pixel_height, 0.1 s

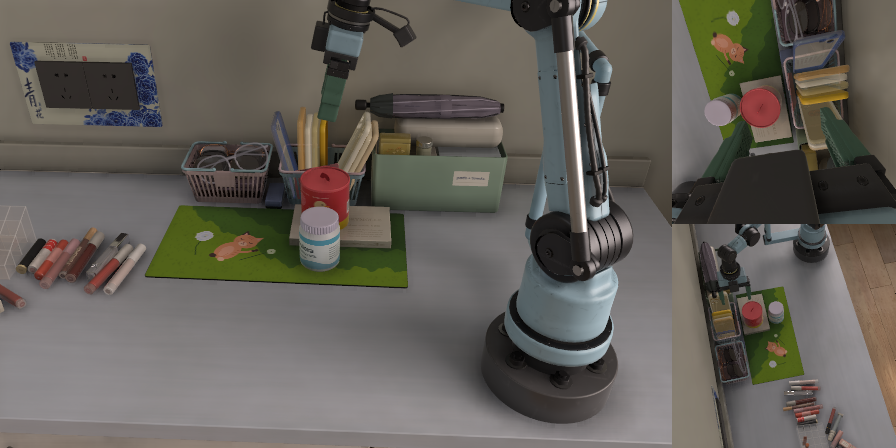R -7 393 936, -21 98 1, 4 0 100, 84. Camera 604, 0 56 83, 100 -1 0

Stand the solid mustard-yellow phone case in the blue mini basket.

R328103223499500500500
